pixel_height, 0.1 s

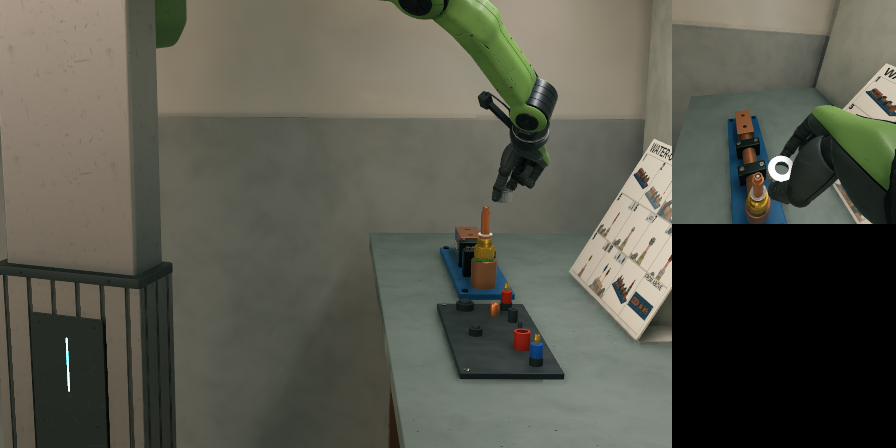R 300 370 1957, -36 90 24, 57 1 82, 18, tips 15 24 124, 16 68 125, 7 45 62, -10 43 55. Base. Camera 560, 0 22 98, 100 -1 0

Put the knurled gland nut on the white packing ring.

R502191190500499500485t505527491i503474490m500500500r500500500 B500500500
